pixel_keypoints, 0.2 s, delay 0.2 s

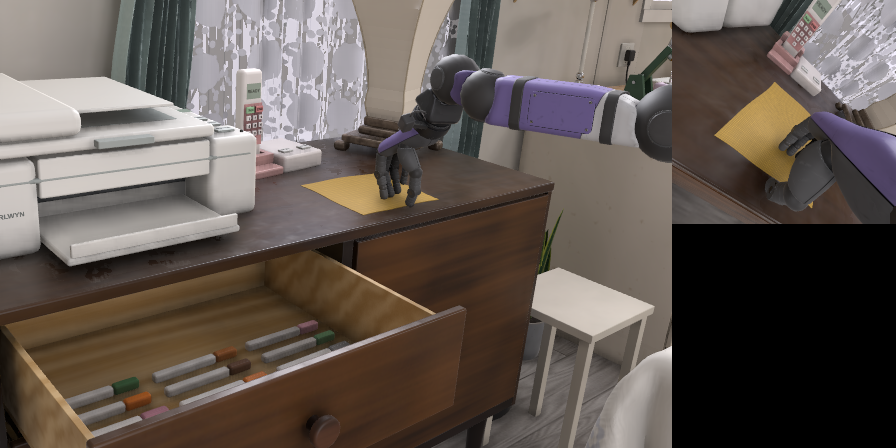R 105 -50 1260, 3 95 32, -62 -24 75, 44, tips 15 18 122, 21 75 123, 4 77 123, -12 77 120, -28 79 107. Base. Camera 1123, 7 -94 -34

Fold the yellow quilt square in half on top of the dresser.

R569360488584471487556458490t500500500i501504500m500501500r500500500l500500500
